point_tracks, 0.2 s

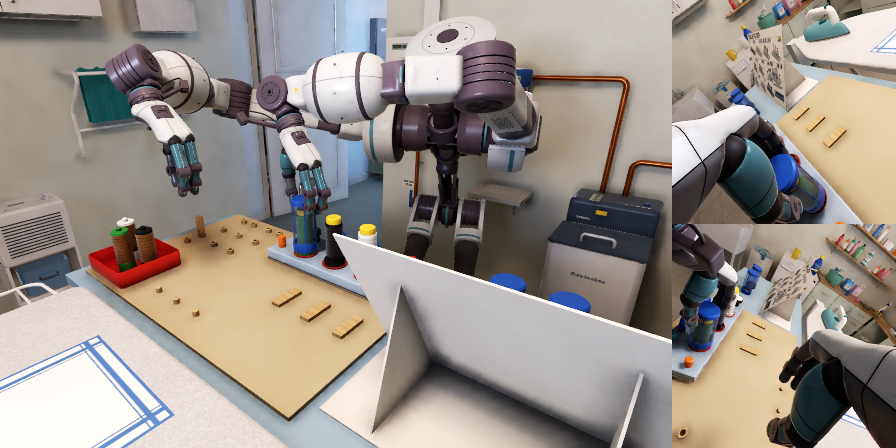R -324 -88 877, 2 92 38, 63 28 -72, 55, tips 21 21 153, 30 96 155, 6 95 155. L -75 -46 938, 2 92 38, -58 -30 76, 58, tips 21 -18 154, 30 -97 155, 6 -97 154. Base. Camera 479, -2 -92 -38
0: (171.7, 123.6, 0.831)
1: (175.4, 177.7, 0.904)
2: (188.3, 185.0, 0.850)
3: (0.021, 0.021, 0.153)
4: (0.030, 0.096, 0.155)
5: (0.006, 0.095, 0.155)
10: (298.9, 149.9, 0.893)
11: (293.2, 198.2, 0.968)
12: (311.0, 207.2, 0.908)
13: (0.021, -0.018, 0.154)
14: (0.030, -0.097, 0.155)
15: (0.006, -0.097, 0.154)
base: (0.000, 0.000, 0.000)

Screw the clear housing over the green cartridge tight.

0: (171.8, 123.7, 0.831)
1: (175.4, 177.8, 0.904)
2: (188.4, 185.1, 0.850)
3: (0.021, 0.020, 0.153)
10: (298.9, 150.0, 0.892)
11: (294.1, 198.6, 0.965)
12: (310.1, 206.7, 0.911)
13: (0.021, -0.023, 0.154)
14: (0.030, -0.091, 0.155)
15: (0.006, -0.092, 0.154)
